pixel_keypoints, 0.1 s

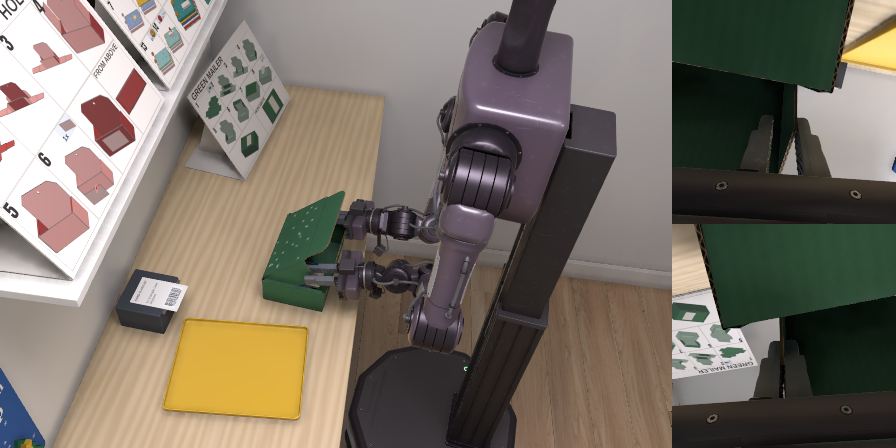R -30 -22 1713, -94 -11 33, -33 60 -73, 2. L -60 119 1574, -97 -1 23, -15 78 -60, 19. Base. Camera 1349, 5 -68 -73

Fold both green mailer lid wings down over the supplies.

R532494500489483498487489502 L538585489486590489490566492 B500500500
